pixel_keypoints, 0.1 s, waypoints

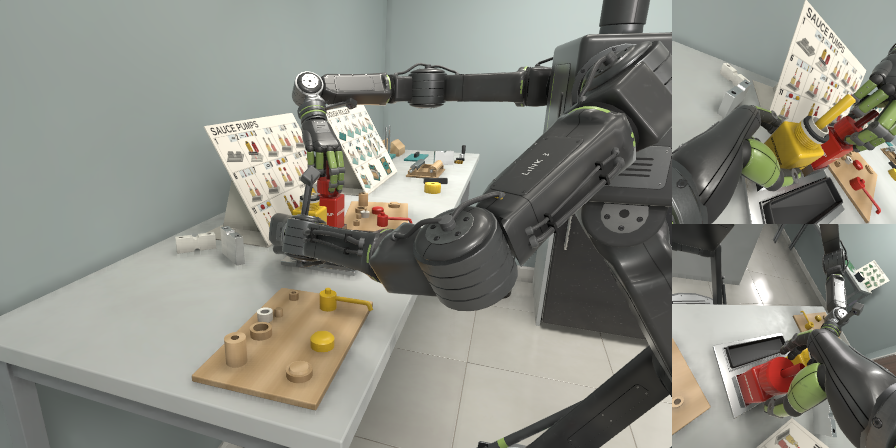R -16 -93 1028, 0 95 30, 35 28 -89, 72, tips 15 3 125, 24 90 126, 6 89 125, -10 41 66, -21 39 60. L -57 6 942, 42 5 90, 90 11 -43, 51, tips 16 -14 124, 24 -80 125, 6 -80 126, -10 -43 56, -22 -42 51. Base. Camera 372, 0 -95 -31

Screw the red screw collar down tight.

R492355500485432497499443504t500503500i500497500m500497500r500500500l500500500 L440499500484505503460501497t501479496i499511499m500513497r501501501l501501501 B500501500
